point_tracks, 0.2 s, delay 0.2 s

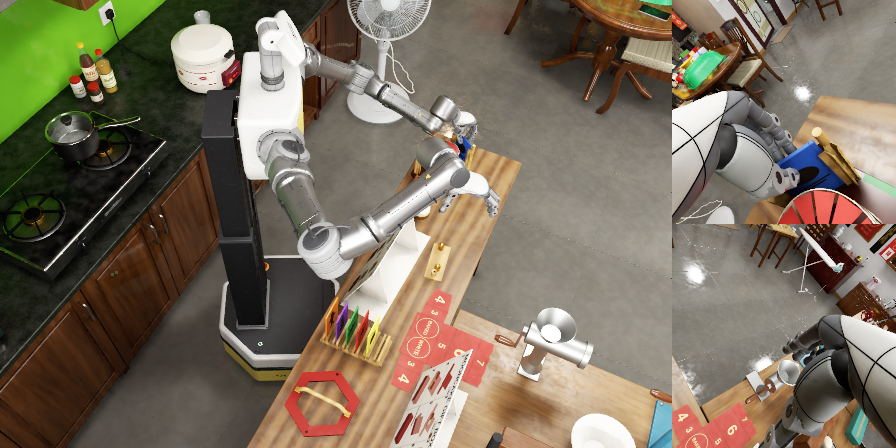R 334 -46 1608, -1 60 80, 100 -1 3, 104, tips 9 -10 133, 25 112 135, 7 113 135, -11 113 131. L 494 -326 2409, 4 59 81, -87 42 -26, 14, tips 16 -36 134, 26 -67 135, 7 -65 135, -11 -45 65. Base. Camera 1898, 1 -60 -80
0: (474.0, 174.1, 1.512)
1: (441.1, 205.4, 1.606)
2: (488.9, 204.7, 1.610)
3: (0.009, -0.010, 0.133)
4: (0.025, 0.112, 0.135)
5: (0.007, 0.113, 0.135)
6: (-0.011, 0.113, 0.131)
10: (467.3, 115.6, 2.313)
11: (459.6, 140.0, 2.405)
12: (466.8, 136.6, 2.414)
13: (0.016, -0.036, 0.134)
14: (0.026, -0.067, 0.135)
15: (0.007, -0.065, 0.135)
16: (-0.011, -0.045, 0.065)
base: (0.000, 0.000, 0.000)

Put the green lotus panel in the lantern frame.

0: (474.1, 174.1, 1.512)
1: (441.1, 205.4, 1.606)
2: (489.0, 204.7, 1.610)
10: (468.3, 109.4, 2.289)
11: (460.6, 134.3, 2.381)
12: (467.8, 130.9, 2.390)
13: (0.016, -0.035, 0.134)
14: (0.026, -0.066, 0.136)
15: (0.007, -0.066, 0.135)
16: (-0.011, -0.044, 0.071)
base: (0.000, 0.000, 0.001)
